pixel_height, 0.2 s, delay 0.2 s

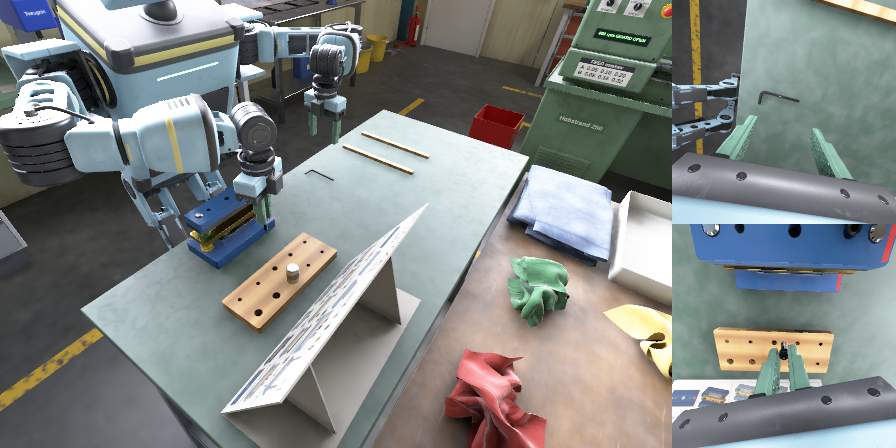R -134 511 591, 1 100 0, 35 0 94, 12. L -12 508 959, 0 100 0, 81 0 -58, 70. Base. Camera 660, 3 67 74, 100 -4 0

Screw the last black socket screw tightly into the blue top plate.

R220190190500440501488 L323134152 B500500500
